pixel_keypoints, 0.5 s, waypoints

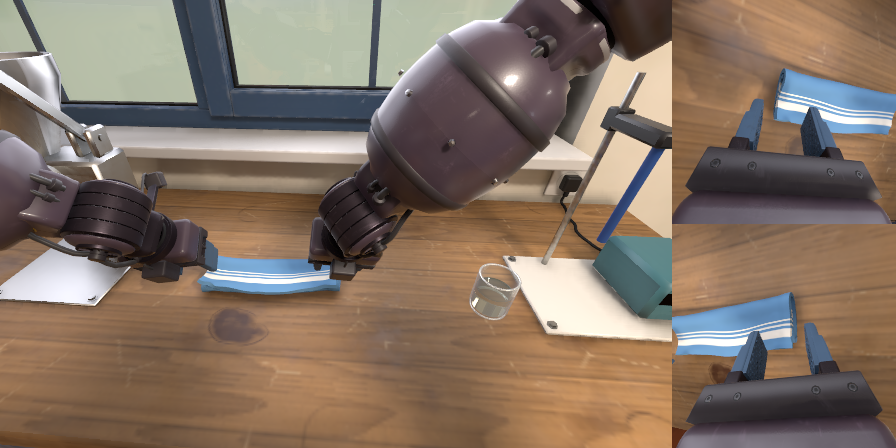R 1 58 498, -13 38 91, 99 11 10, 48. L -231 59 496, 11 38 92, 99 -11 -7, 48. Head 4 34. Camera 1281, 0 -83 -56

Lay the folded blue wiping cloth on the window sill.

R510517593481548577520555571 L327515606388547581352553584
